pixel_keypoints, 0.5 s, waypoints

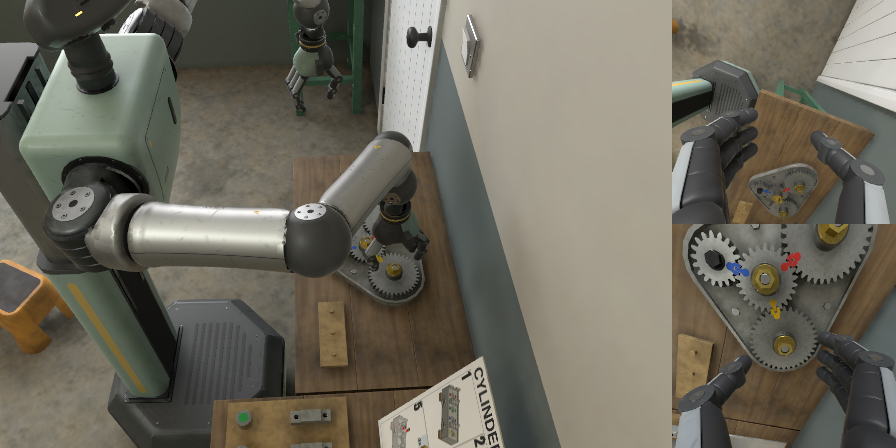R 123 68 1225, 6 60 80, 88 -40 24, 75, tips 0 -47 145, 23 46 147, 0 46 147, -23 46 147. L -51 -310 1400, 1 62 78, 94 -27 20, 60, tips 0 40 145, 23 -38 147, 0 -38 147, -23 -38 147. Base. Camera 1093, -1 -62 -78

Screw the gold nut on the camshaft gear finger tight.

R550465471527551457568490488t500479500i500523500m500522500r500523500 L476247500492304500464315500t500500500i500500500m500500500r500500500 B500500500
